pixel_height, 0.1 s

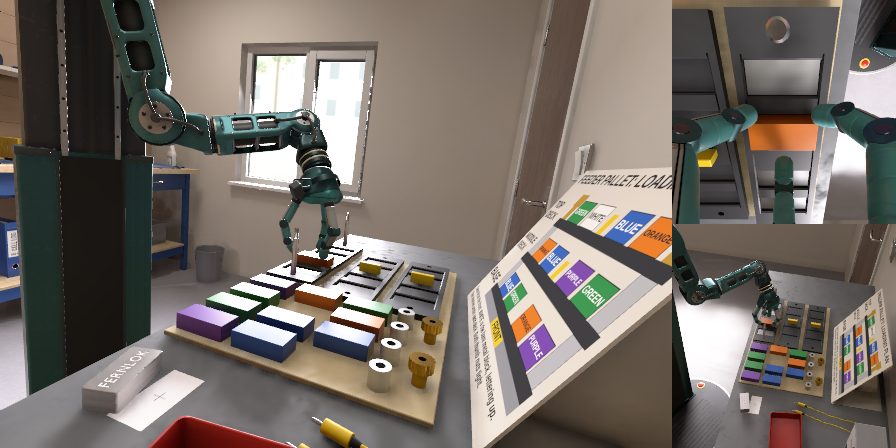R -29 172 680, 1 100 0, -62 0 78, 56, tips 0 -35 153, 31 18 153, -33 19 153. Base. Camera 235, 2 17 98, 99 -10 0

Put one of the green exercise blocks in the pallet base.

R308228102500499500499t500499500i500500500m502499499 B500500500
